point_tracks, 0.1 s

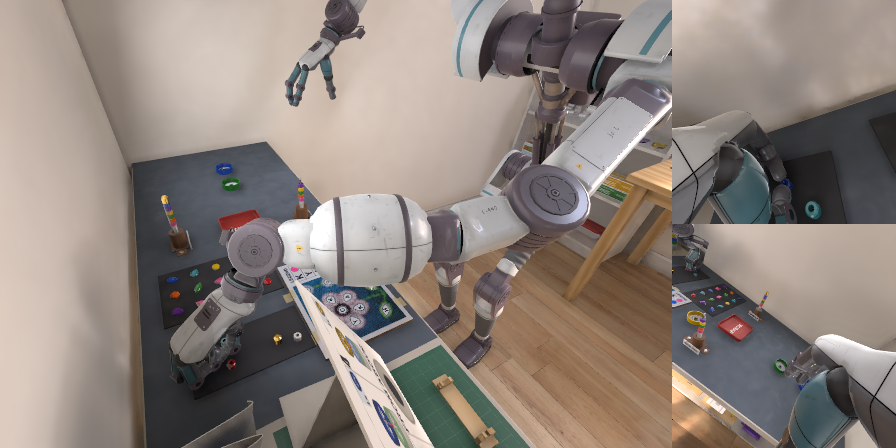R -71 -411 1053, -3 81 59, -83 31 -46, 119, tips 21 -13 152, 30 130 154, 6 130 155. L -215 253 572, -3 80 60, 66 -43 61, 0, tips 24 -43 133, 27 -71 135, 9 -54 92. Base. Camera 557, 3 -80 -59
0: (312.5, 55.2, 0.982)
1: (330.9, 93.6, 1.085)
2: (293.9, 99.3, 1.021)
3: (0.021, -0.013, 0.152)
4: (0.030, 0.130, 0.154)
5: (0.006, 0.130, 0.155)
10: (197.7, 324.2, 0.501)
11: (218.1, 362.3, 0.578)
12: (208.0, 370.3, 0.566)
13: (0.024, -0.043, 0.133)
14: (0.027, -0.071, 0.135)
15: (0.009, -0.054, 0.092)
base: (0.000, 0.000, 0.000)

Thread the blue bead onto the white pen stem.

0: (312.4, 55.2, 0.982)
1: (330.9, 93.6, 1.085)
2: (293.9, 99.2, 1.021)
10: (196.4, 320.6, 0.495)
11: (217.2, 359.5, 0.573)
12: (206.9, 367.5, 0.561)
13: (0.025, -0.047, 0.132)
14: (0.028, -0.067, 0.134)
15: (0.009, -0.054, 0.088)
